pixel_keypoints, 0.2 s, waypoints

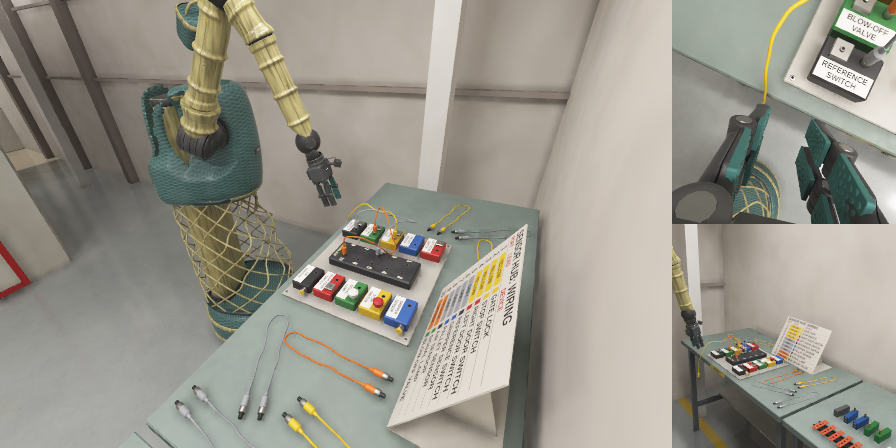R -17 -98 1186, 34 81 48, -34 59 -73, 38. Base. Camera 1510, -5 -85 -52

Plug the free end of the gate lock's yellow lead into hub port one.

R480430540496462537489477534 B500500500
